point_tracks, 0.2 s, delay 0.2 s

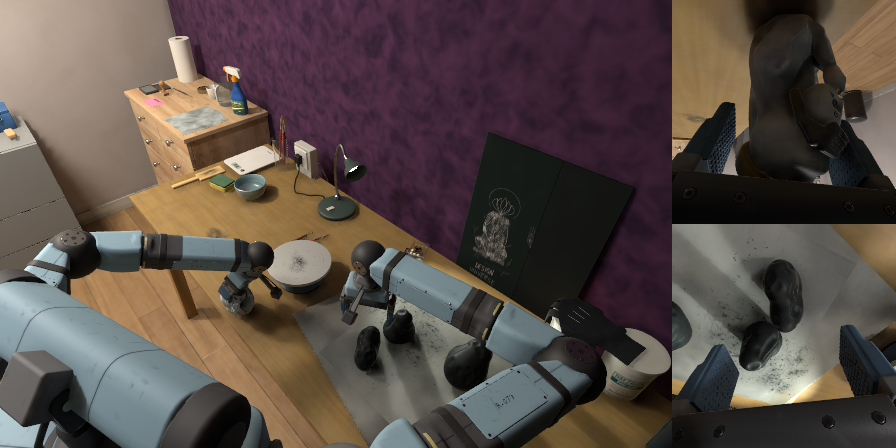R 75 207 981, 3 78 63, -96 -15 23, 94. L -283 171 1183, -50 51 70, -54 44 -71, 82. Camera 969, -2 -78 -63
0: (367.7, 275.2, 0.905)
1: (390.9, 315.7, 0.968)
2: (343.4, 306.1, 0.994)
10: (250.6, 264.7, 1.099)
11: (222.1, 293.3, 1.147)
12: (247.8, 273.6, 1.220)

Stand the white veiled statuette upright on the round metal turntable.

0: (367.8, 275.2, 0.905)
1: (390.9, 315.7, 0.968)
2: (343.5, 306.1, 0.994)
10: (250.4, 263.6, 1.097)
11: (225.3, 289.7, 1.154)
12: (244.5, 275.0, 1.208)
